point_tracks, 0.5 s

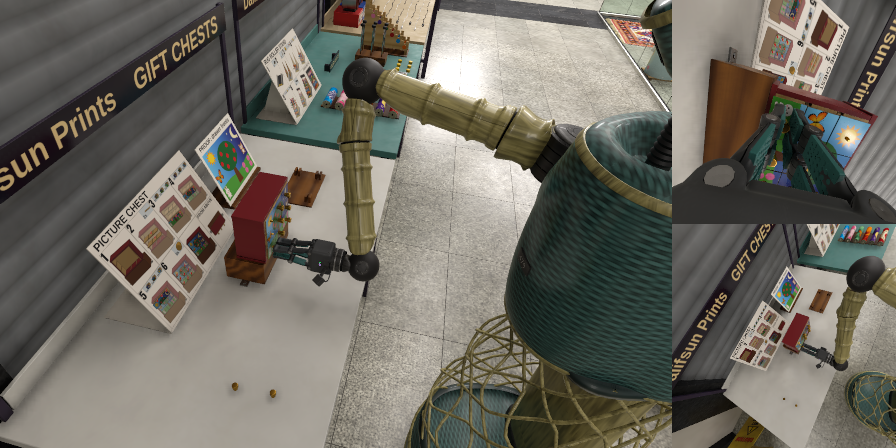R -150 67 1241, -97 -19 14, 5 -75 -66, 9. Base. Camera 987, 5 -75 -66
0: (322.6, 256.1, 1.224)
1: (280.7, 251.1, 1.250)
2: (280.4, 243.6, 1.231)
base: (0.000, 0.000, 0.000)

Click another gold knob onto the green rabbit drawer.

0: (320.7, 255.8, 1.225)
1: (278.8, 249.7, 1.248)
2: (278.5, 244.5, 1.235)
